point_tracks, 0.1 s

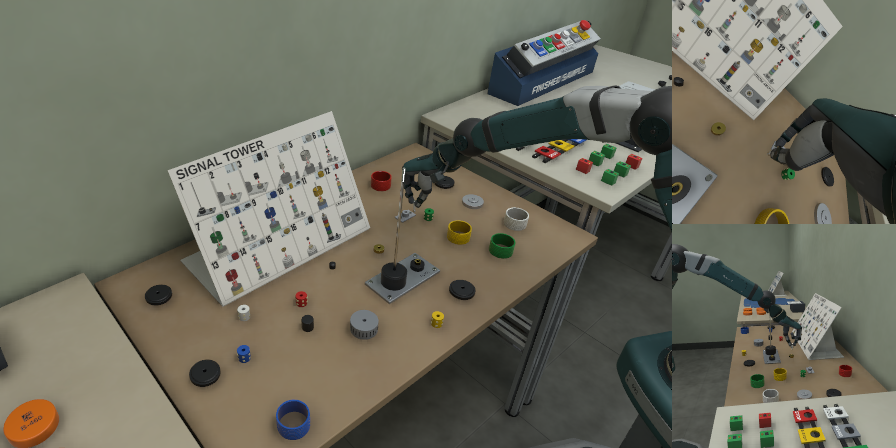R 182 -55 1248, -1 79 61, -64 -47 60, 0, tips 15 37 124, 16 56 125, 6 44 68. Base. Camera 827, 1 -80 -61
0: (419.3, 154.2, 1.174)
1: (417.0, 201.2, 1.242)
2: (410.6, 197.4, 1.254)
3: (0.015, 0.037, 0.124)
4: (0.016, 0.056, 0.125)
5: (0.006, 0.044, 0.068)
base: (0.000, 0.000, 0.000)

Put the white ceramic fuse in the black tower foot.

0: (422.1, 166.8, 1.133)
1: (420.2, 214.9, 1.200)
2: (413.3, 211.0, 1.212)
3: (0.015, 0.039, 0.123)
4: (0.016, 0.054, 0.124)
5: (0.006, 0.044, 0.069)
